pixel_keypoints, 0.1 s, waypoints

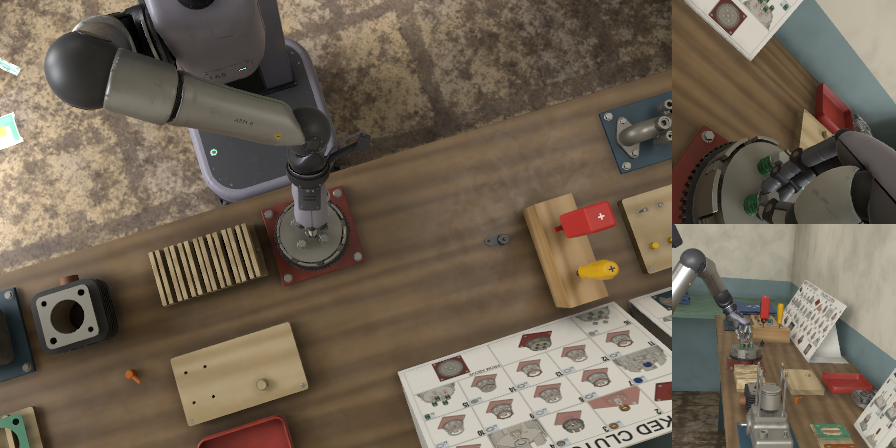R -29 -15 1015, 1 11 99, -1 99 -11, 5, tips 12 31 104, 20 46 105, 4 50 106, -8 36 46. Base. Camera 1122, 0 -11 -99

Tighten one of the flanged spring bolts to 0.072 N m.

R478470500482477500480494501t510521491i497489495m500487493r500500500 B500500500
